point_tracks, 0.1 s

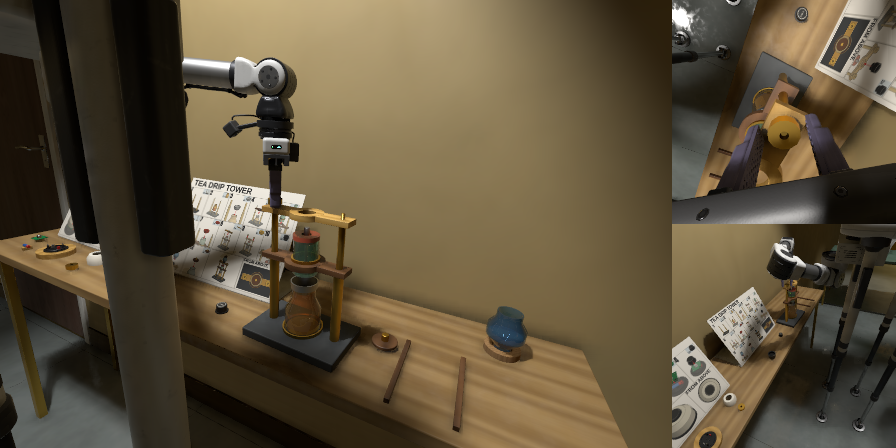R -125 -52 644, -6 96 29, -21 -29 93, 42. Base. Camera 432, 6 -96 -28
0: (274.4, 137.0, 0.609)
1: (274.6, 201.0, 0.615)
2: (273.6, 194.4, 0.673)
base: (0.000, 0.000, 0.000)

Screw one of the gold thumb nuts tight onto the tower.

0: (274.4, 136.9, 0.610)
1: (274.7, 200.9, 0.615)
2: (273.5, 194.3, 0.673)
